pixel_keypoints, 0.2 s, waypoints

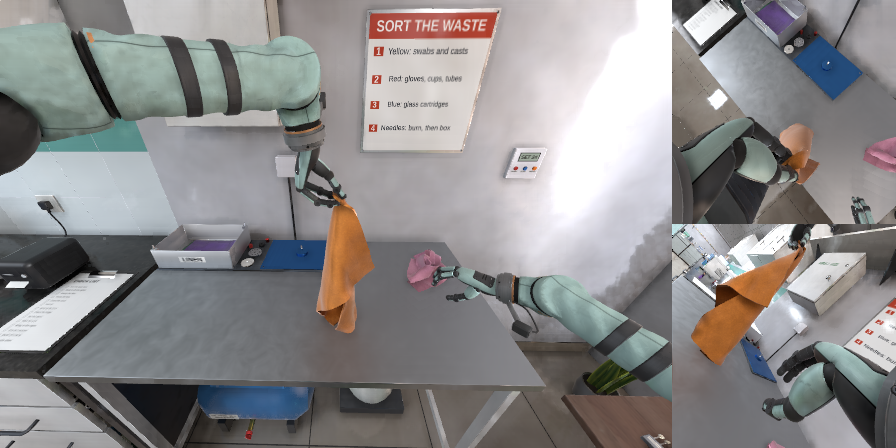R 269 164 562, -43 54 72, -63 -75 18, 34, tips 12 16 104, 18 62 105, 4 62 105. L -1 -52 432, 72 52 46, 69 -59 -41, 1, tips 7 -27 106, 17 -40 105, 3 -42 107. Base. Head 1 27. Camera 596, 0 -87 -50

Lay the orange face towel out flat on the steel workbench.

R645559513611606497594576505t500500500i500500500m500500500 L448397500501454503496462497t508474491i500512495m501510495 B500500500 E501500
